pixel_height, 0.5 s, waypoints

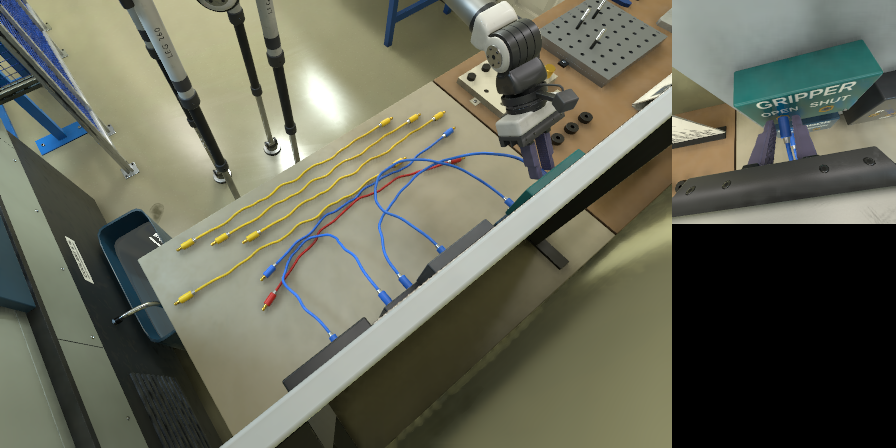R 377 557 378, 43 71 -56, -80 0 -60, 24. Base. Camera 769, -1 90 43, 100 1 0

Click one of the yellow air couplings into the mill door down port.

R514131242500476500508 B500500500
